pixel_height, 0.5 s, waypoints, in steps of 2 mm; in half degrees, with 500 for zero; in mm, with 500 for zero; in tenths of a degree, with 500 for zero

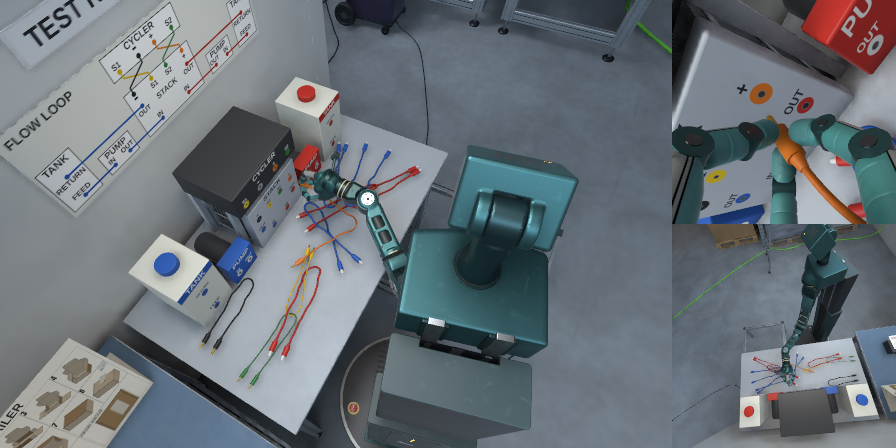R -171 1076 780, -72 54 44, 46 84 -27, 10, tips 0 -13 150, 11 7 150, -12 7 150. Base. Camera 2055, -6 86 50, 100 6 0

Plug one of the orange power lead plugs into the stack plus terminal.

R302182489501500500499t499503499i472494482m530494481 B500500500
